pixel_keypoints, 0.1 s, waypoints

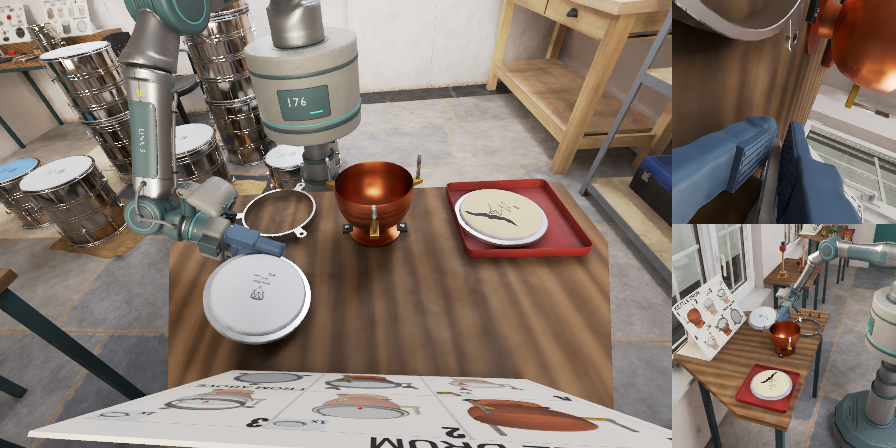R -115 53 612, 95 30 0, 22 -68 -70, 8. Base. Camera 476, -10 -74 -66

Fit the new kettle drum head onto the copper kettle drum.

R381512501440543492440533501 B500500500
